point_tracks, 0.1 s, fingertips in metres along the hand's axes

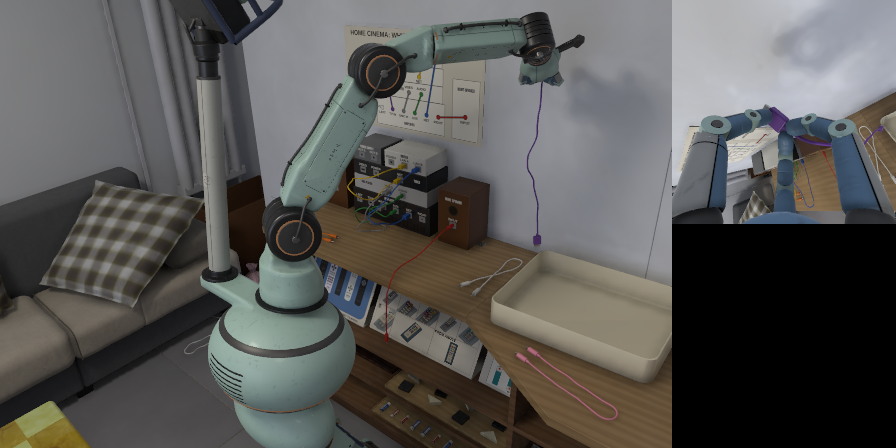R 519 -370 1422, 41 10 91, -17 98 -3, 13, tips 0 -24 145, 8 7 137, -8 7 136. Base. Camera 923, -7 -89 -45
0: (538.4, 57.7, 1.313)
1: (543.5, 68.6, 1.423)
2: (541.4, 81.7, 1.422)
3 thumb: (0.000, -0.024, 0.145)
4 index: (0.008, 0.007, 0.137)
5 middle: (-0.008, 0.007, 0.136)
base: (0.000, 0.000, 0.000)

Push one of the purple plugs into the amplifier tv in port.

0: (538.5, 57.7, 1.313)
1: (543.0, 71.2, 1.422)
2: (541.7, 79.1, 1.422)
3 thumb: (0.000, -0.005, 0.134)
4 index: (-0.003, -0.001, 0.129)
5 middle: (0.002, -0.002, 0.128)
